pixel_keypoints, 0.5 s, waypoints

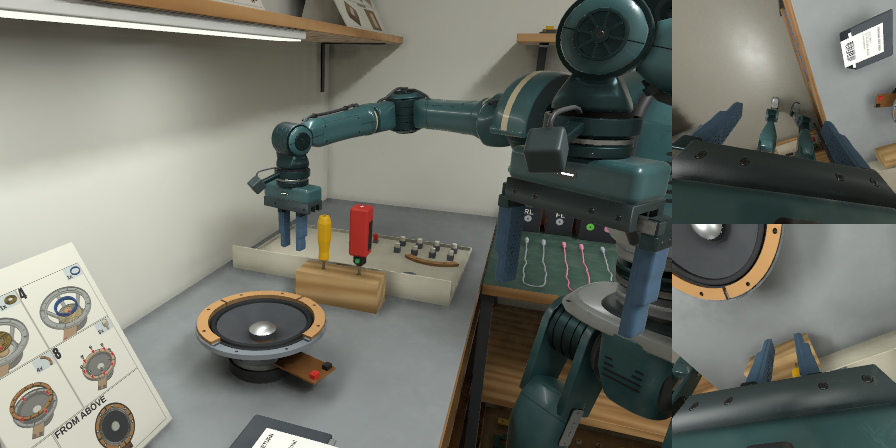R -87 37 1055, -2 95 31, -83 -19 53, 28. L 197 59 451, -2 95 30, -55 -26 79, 110. Base. Camera 524, 2 -95 -30

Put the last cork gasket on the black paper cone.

R458418629462498621454490631 B500500500
